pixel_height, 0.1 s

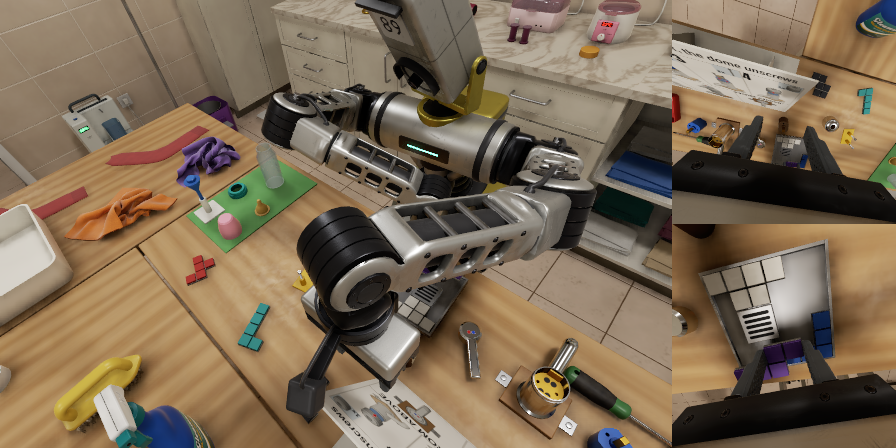R 111 661 454, 0 100 0, -77 0 64, 50. L -19 422 159, 0 100 1, -73 -1 68, 57. Base. Camera 714, -9 74 67, 99 13 0

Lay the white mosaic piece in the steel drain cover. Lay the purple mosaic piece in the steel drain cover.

R425265044499502499492 L362364292499509500500 B500500500
